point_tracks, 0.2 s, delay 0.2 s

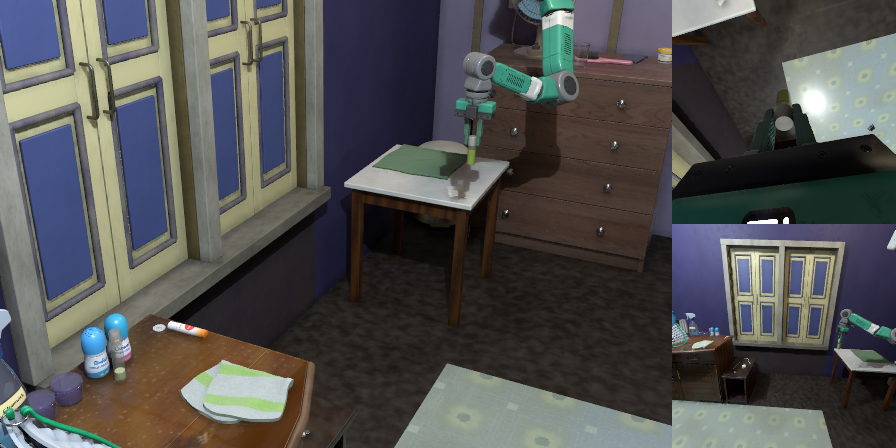R 410 -250 2222, -2 93 37, 89 19 -41, 24. Base. Camera 1470, 0 -91 -41
0: (475.2, 100.3, 2.178)
1: (464.5, 138.8, 2.232)
2: (478.7, 140.8, 2.213)
base: (0.000, 0.000, 0.000)

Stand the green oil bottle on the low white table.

0: (475.0, 100.3, 2.177)
1: (468.1, 139.4, 2.226)
2: (474.6, 140.3, 2.218)
base: (-0.068, 0.000, 0.000)
